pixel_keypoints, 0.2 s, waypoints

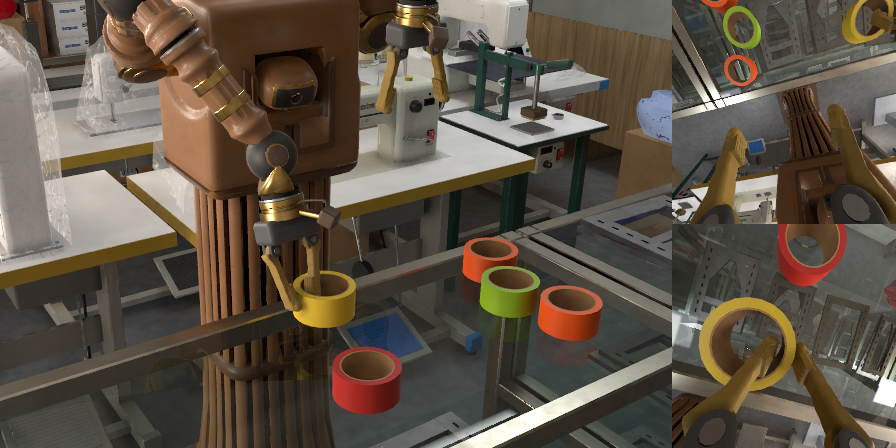R -49 107 1227, 20 97 14, -79 24 -57, 17. L 123 -197 1346, 0 91 41, -84 22 -50, 100. Camera 674, 1 -91 -41

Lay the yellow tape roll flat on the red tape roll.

R460478451485601448473607455 L579199500
